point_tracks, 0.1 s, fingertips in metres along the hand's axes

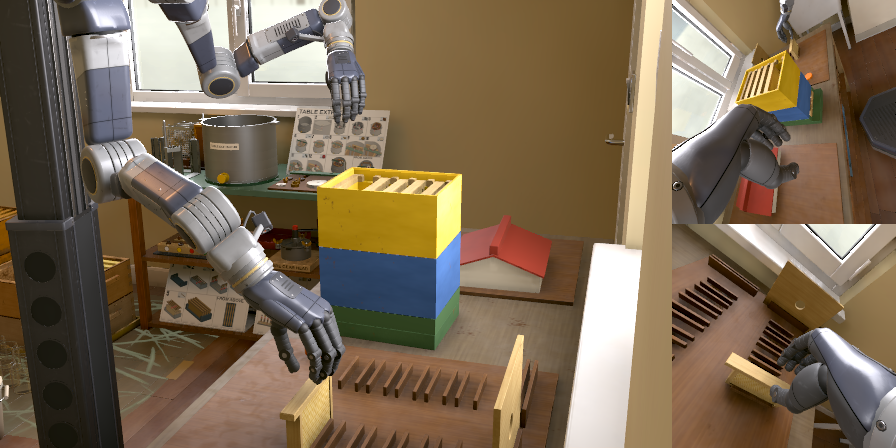R -36 188 1051, 9 94 32, 94 2 -35, 29, tips 15 25 124, 21 69 125, 4 69 125, -13 69 122, -27 71 109. L 5 -237 1708, 3 96 28, -14 -27 95, 33, tips 15 -23 125, 21 -71 125, 4 -71 125, -12 -71 121, -27 -73 109. Base. Camera 605, -2 -96 -28
0: (298.3, 281.0, 1.012)
1: (291.3, 362.0, 1.059)
2: (324.9, 365.2, 1.042)
3 thumb: (0.015, 0.025, 0.124)
4 index: (0.021, 0.069, 0.125)
5 middle: (0.004, 0.069, 0.125)
6 ring: (-0.013, 0.069, 0.122)
7 little: (-0.027, 0.071, 0.109)
10: (336.0, 57.7, 1.675)
11: (335.8, 112.3, 1.733)
12: (339.3, 115.7, 1.683)
13 thumb: (0.015, -0.023, 0.125)
14 index: (0.021, -0.071, 0.125)
15 middle: (0.004, -0.071, 0.125)
16 ring: (-0.012, -0.071, 0.121)
17 little: (-0.027, -0.073, 0.109)
base: (0.000, 0.000, 0.000)

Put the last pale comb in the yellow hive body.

0: (298.5, 285.4, 1.015)
1: (291.6, 366.1, 1.061)
2: (324.9, 369.3, 1.045)
4 index: (0.021, 0.068, 0.125)
10: (336.1, 57.7, 1.675)
11: (335.8, 112.3, 1.733)
12: (339.3, 115.7, 1.683)
